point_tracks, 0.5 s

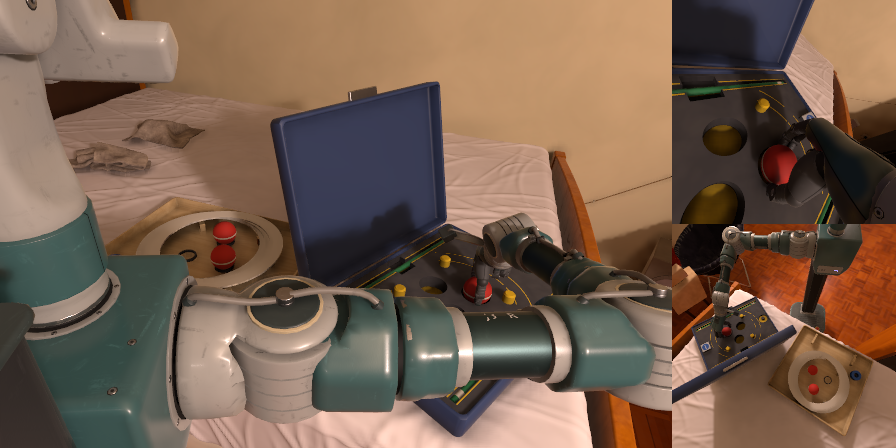R 300 133 920, -4 85 53, 30 -50 81, 56, tips 14 9 124, 24 80 126, 6 79 125, -10 42 58, -22 41 52. Base. Camera 648, 4 -85 -53
0: (490.6, 239.1, 0.856)
1: (476.9, 297.8, 0.889)
2: (478.3, 275.5, 0.951)
3: (0.014, 0.009, 0.124)
4: (0.024, 0.080, 0.126)
5: (0.006, 0.079, 0.125)
6: (-0.010, 0.042, 0.058)
7: (-0.022, 0.041, 0.052)
base: (0.000, 0.000, 0.000)

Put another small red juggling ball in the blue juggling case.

0: (484.9, 225.1, 0.825)
1: (470.8, 288.2, 0.854)
2: (472.8, 262.7, 0.925)
3: (0.015, 0.006, 0.124)
4: (0.024, 0.088, 0.126)
5: (0.006, 0.088, 0.125)
6: (-0.010, 0.041, 0.061)
7: (-0.022, 0.040, 0.056)
